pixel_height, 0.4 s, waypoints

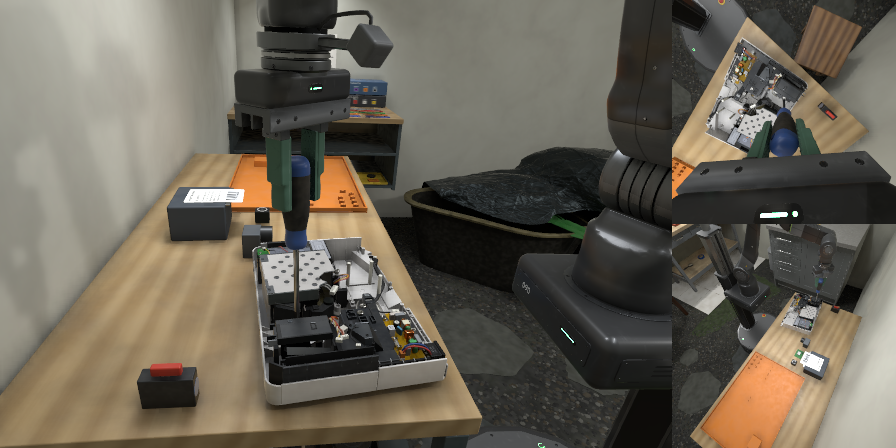R -34 146 398, 1 100 1, -63 1 -78, 33. Camera 379, 2 41 91, 100 -5 0

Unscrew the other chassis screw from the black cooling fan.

R297192234501600501467
